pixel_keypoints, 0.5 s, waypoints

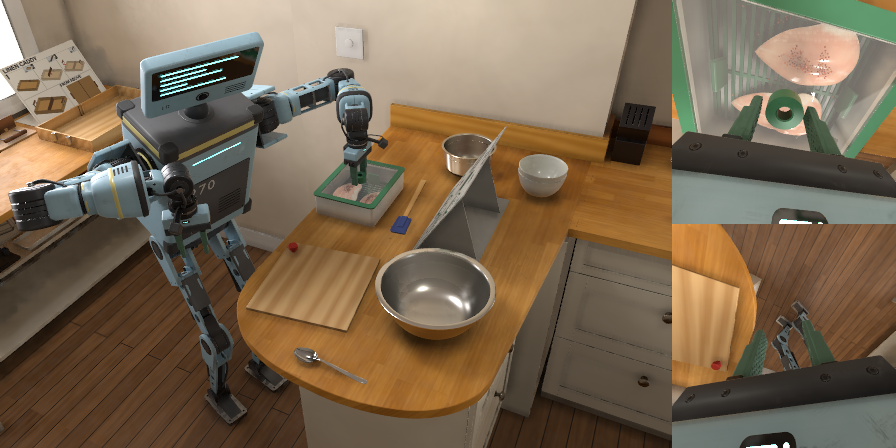R -361 67 1490, 6 80 59, -98 17 -14, 46. L 76 -155 1924, 6 80 60, -47 55 -69, 54. Base. Camera 1107, -6 -81 -59

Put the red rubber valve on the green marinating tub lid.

R349482500372535500346542500 L519371490515429489527410493 B500500500
